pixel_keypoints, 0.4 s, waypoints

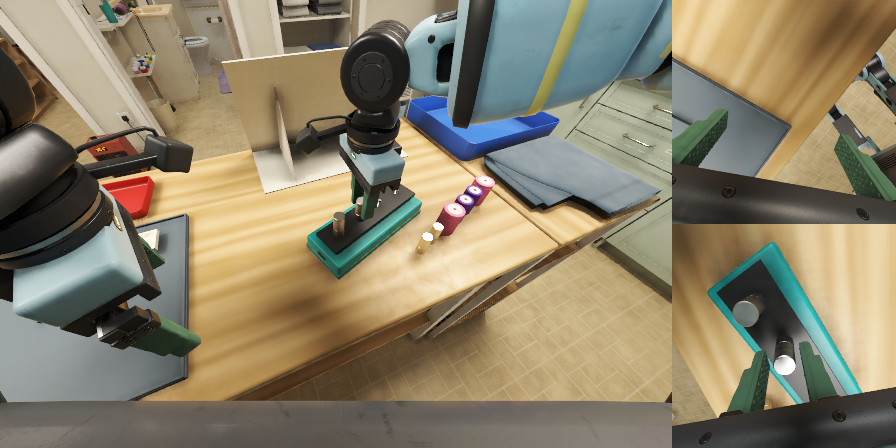R 47 -35 400, 0 64 77, -36 -72 60, 32. L -185 79 242, 0 64 77, 66 58 -47, 110. Base. Head 0 51. Camera 384, 0 -63 -77

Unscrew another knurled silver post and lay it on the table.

R532390530531492525519463523 L225504498
